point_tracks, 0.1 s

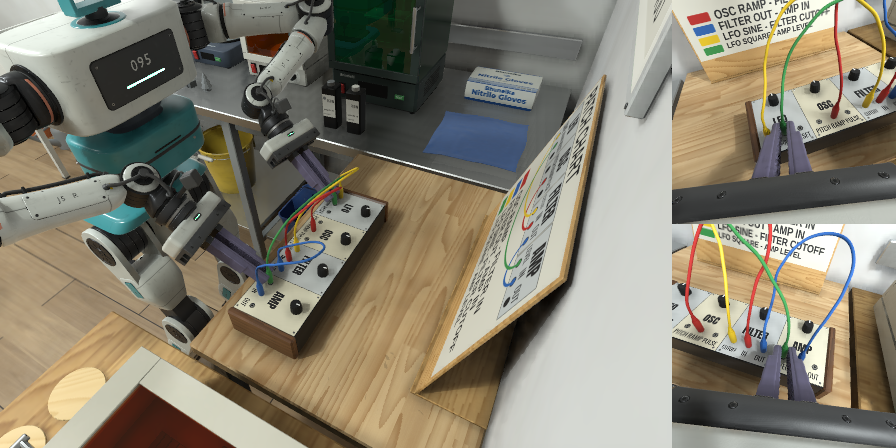R -133 89 746, 76 60 24, -30 66 -68, 10. L -13 -68 901, 62 78 3, -66 54 -52, 10. Base. Camera 657, -4 -72 -69
0: (207.0, 233.0, 0.717)
1: (265.6, 265.9, 0.756)
2: (258.6, 278.1, 0.735)
10: (295.2, 149.7, 0.898)
11: (324.8, 195.8, 0.893)
12: (333.8, 188.9, 0.909)
base: (0.000, 0.000, 0.000)

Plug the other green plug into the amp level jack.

0: (208.7, 236.8, 0.722)
1: (265.3, 271.3, 0.759)
2: (260.7, 279.5, 0.746)
10: (296.4, 152.8, 0.903)
11: (326.6, 198.0, 0.903)
12: (332.6, 193.5, 0.913)
